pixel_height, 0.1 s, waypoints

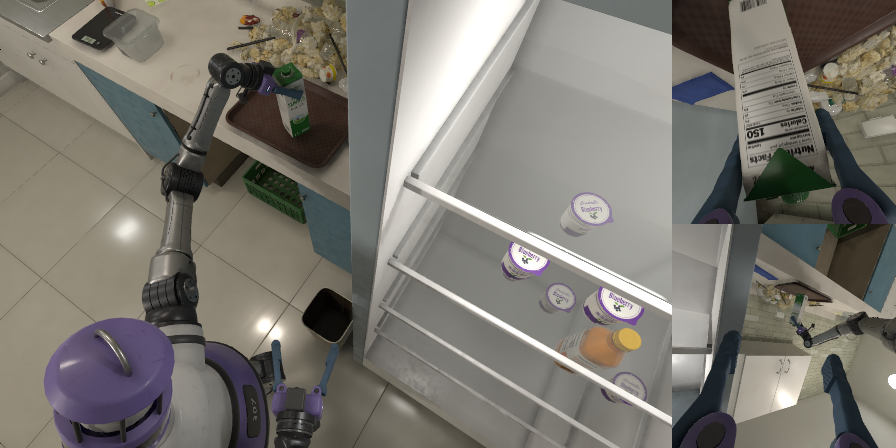R -95 794 128, 7 21 98, -100 0 7, 100. L -169 826 867, 64 65 41, -54 1 84, 72. Camera 1010, -4 89 45, 100 4 0

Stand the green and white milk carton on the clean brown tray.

R303349216500501500501 L282074180501485500490
